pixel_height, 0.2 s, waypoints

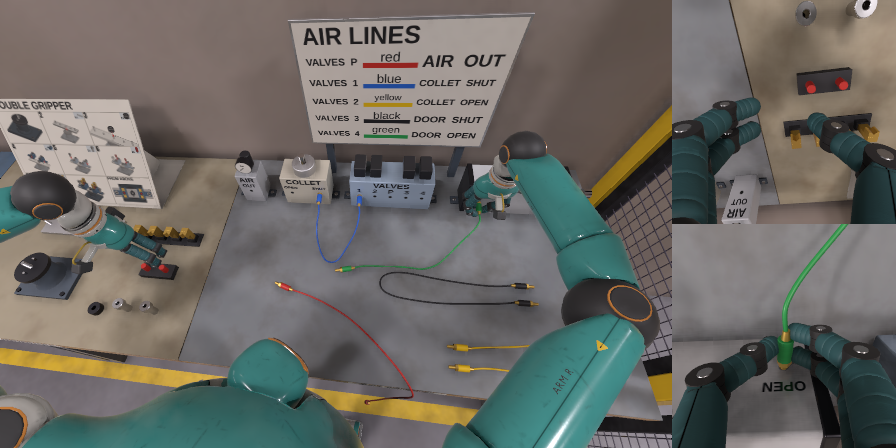R 299 677 448, 0 99 15, -100 -1 10, 5, tips 0 -11 144, 12 10 146, -12 12 146. L -457 576 303, 2 100 8, -96 0 29, 40, tips 0 29 145, 12 -28 147, -12 -28 146. Base. Camera 732, -7 85 53, 100 8 0

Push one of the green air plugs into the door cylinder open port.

R479208055500499500495t500524487i500481491m500481491 L143254156500500499499t500500500i500499500m500500500 B500500500
